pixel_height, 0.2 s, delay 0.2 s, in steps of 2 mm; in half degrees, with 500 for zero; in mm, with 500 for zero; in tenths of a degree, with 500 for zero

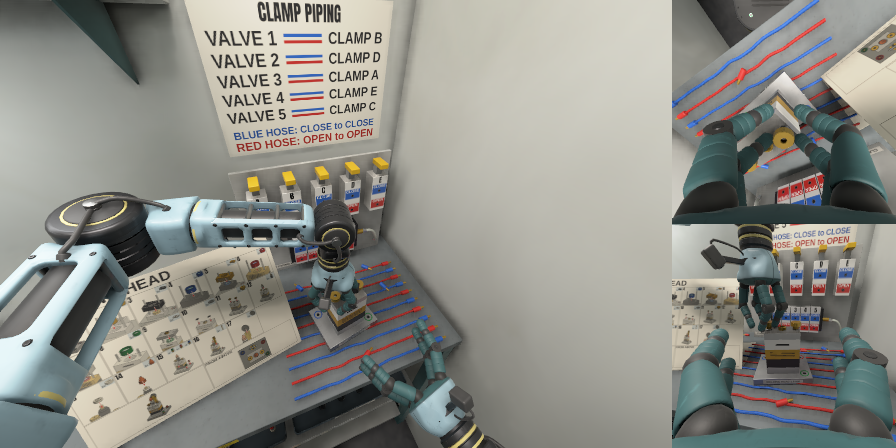R 112 462 204, -51 -7 86, 86 0 51, 112, tips 19 -66 131, 19 66 131, -19 66 131, -19 -66 131. L -6 466 306, 0 100 1, -98 -1 18, 20, tips 19 18 131, 19 -18 131, -19 -20 131, -19 20 131. Base. Camera 1474, 0 62 78, 100 0 0

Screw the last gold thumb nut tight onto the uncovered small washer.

R394346506t500500500i500500500m500500500r500500500 L333301503500500500485t500492500i500508500m500499500r500501500 B500500500
